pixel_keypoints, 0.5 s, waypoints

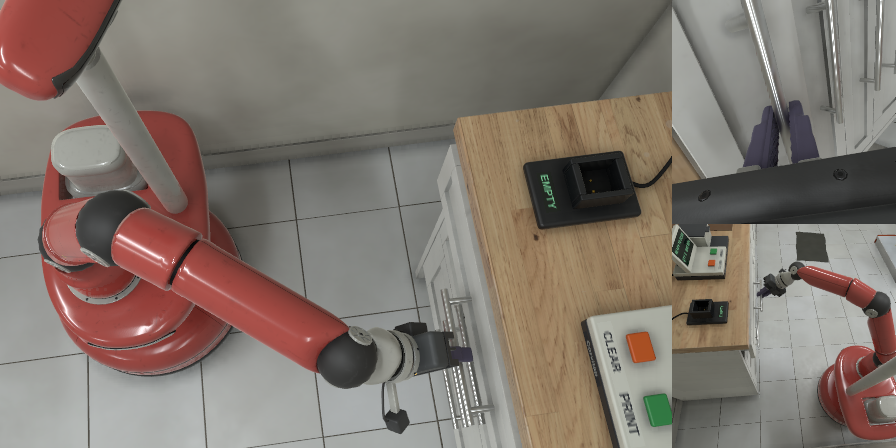R 181 195 958, 75 13 65, -65 33 69, 12. Camera 1002, 0 -33 -94

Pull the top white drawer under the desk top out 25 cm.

R455719492523714498515717489
